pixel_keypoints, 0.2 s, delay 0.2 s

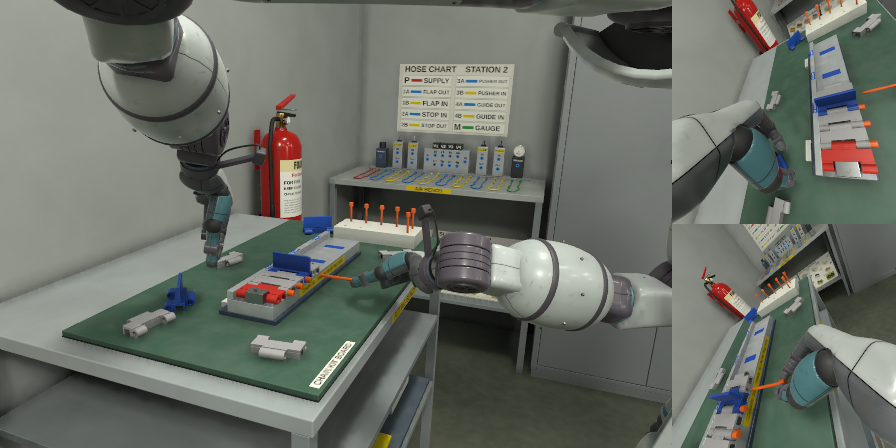R 53 111 1029, -87 30 39, 41 2 91, 0, tips 21 43 153, 24 71 155, 9 56 78. L -225 54 968, -7 99 11, 12 12 -99, 21, tips 21 -29 153, 23 -86 155, 8 -54 93. Base. Camera 424, 2 -97 -25

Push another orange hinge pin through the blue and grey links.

R577557504518581502524580507t501508498i501492497m500500500 L352461468354562480352556474t500500500i500500500m500500500 B500500500
